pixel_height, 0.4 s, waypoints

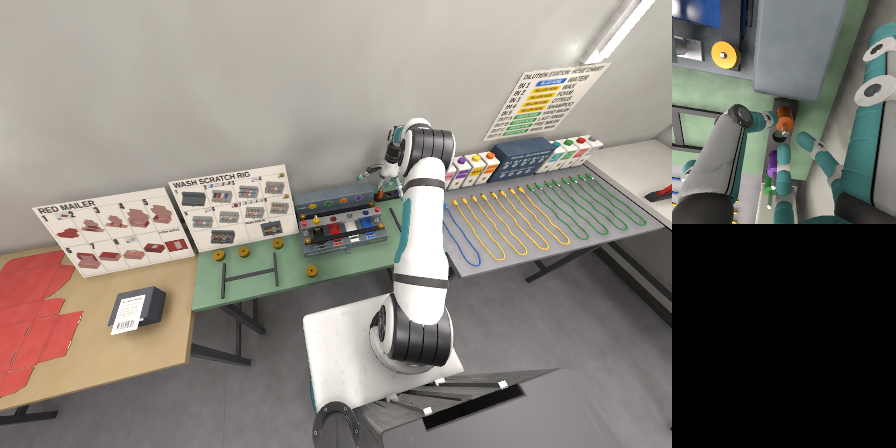R 215 747 749, -9 100 -2, 50 7 87, 34, tips 0 -25 146, 113 -37 129, 15 20 146, -15 20 146, -113 -36 129. Base. Head -14 54. Camera 837, 0 81 58, 100 0 0

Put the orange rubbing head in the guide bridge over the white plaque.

R380190057501499500500t500500500i500500500m500500500r500500500l500500500 B500500500
